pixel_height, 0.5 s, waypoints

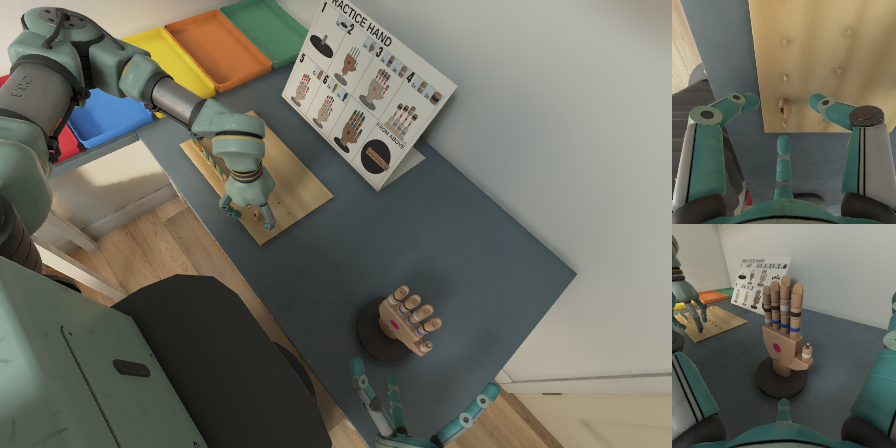R 179 526 33, 16 0 99, 85 50 -14, 142, tips 0 -109 127, 96 55 129, -96 55 129. L -107 643 361, 1 100 0, 33 -1 95, 64, tips 0 40 147, 34 -20 147, -35 -20 146. Base. Camera 690, 10 88 46, 99 -11 0

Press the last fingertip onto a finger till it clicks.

R411367164t500500500i500500500m500500500 L256211046500500500491t500492500i492504500m507504500 B500500500
